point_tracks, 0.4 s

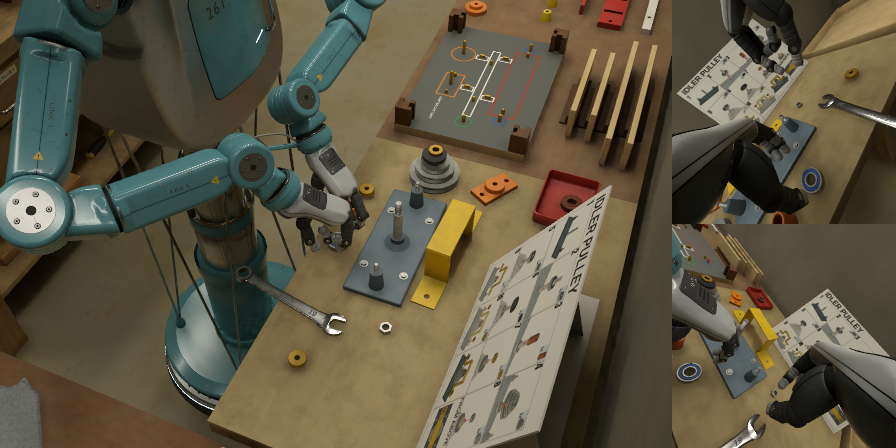R -13 33 1157, 4 67 74, 100 2 -7, 11, tips 15 28 124, 15 65 125, 6 43 74. L 2 -14 1308, 4 67 74, -72 -49 49, 54, tips 15 -12 124, 24 -82 126, 6 -81 125. Base. Camera 1899, -4 -67 -74
0: (322.8, 190.9, 1.068)
1: (317.0, 243.5, 1.159)
2: (336.7, 243.9, 1.156)
3: (0.015, 0.028, 0.124)
4: (0.015, 0.065, 0.125)
5: (0.006, 0.043, 0.074)
10: (333.1, 166.4, 1.219)
11: (321.4, 205.1, 1.326)
12: (351.1, 225.4, 1.290)
13: (0.015, -0.012, 0.124)
14: (0.024, -0.082, 0.126)
15: (0.006, -0.081, 0.125)
base: (0.000, 0.000, 0.000)

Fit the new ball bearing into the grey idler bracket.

0: (322.8, 190.9, 1.068)
1: (316.9, 243.5, 1.159)
2: (336.8, 244.0, 1.157)
5: (0.006, 0.044, 0.074)
10: (333.1, 187.4, 1.250)
11: (321.6, 223.6, 1.357)
12: (350.9, 243.7, 1.321)
13: (0.016, -0.013, 0.124)
15: (0.007, -0.082, 0.125)
